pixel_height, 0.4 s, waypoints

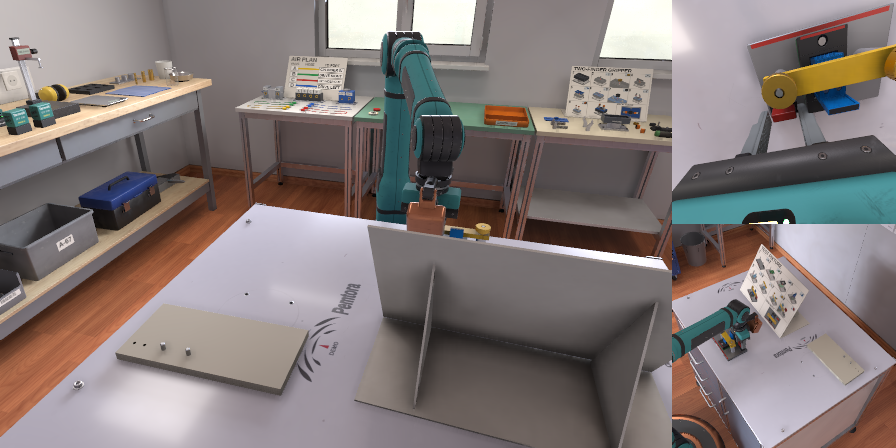R 190 465 800, 0 100 0, 96 0 -29, 38. Base. Camera 520, 0 47 88, 100 0 0

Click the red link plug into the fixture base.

R429204141500500500500
